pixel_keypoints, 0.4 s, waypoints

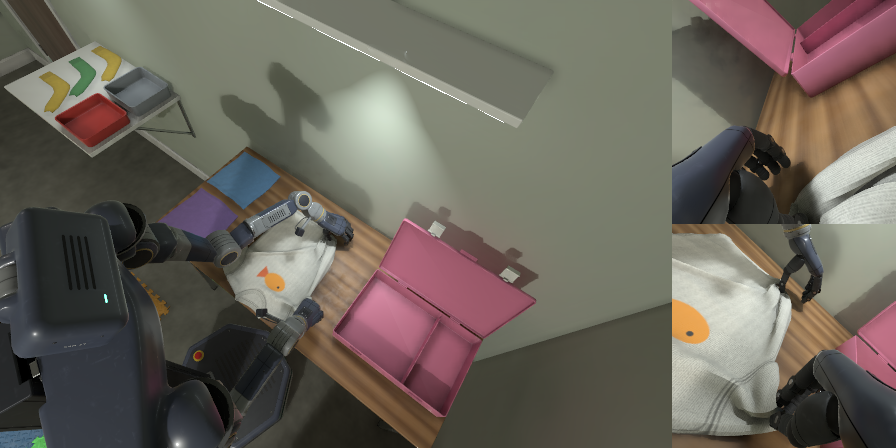R -101 306 1101, -4 47 88, 51 -75 42, 0, tips 15 37 125, 22 51 126, 4 51 125, -12 47 122, -28 49 109. L 9 62 1268, 15 54 83, -94 -17 29, 51, tips 15 -11 124, 21 -77 125, 4 -77 125, -13 -77 121, -28 -79 109. Base. Camera 1161, 6 -49 -87

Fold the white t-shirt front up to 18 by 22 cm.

R468622500t505536481i497479490m501490494r500500500l500500500 L503498474497519474512524483t500495499i500501500m500500500r500500500l500500500 B500500500
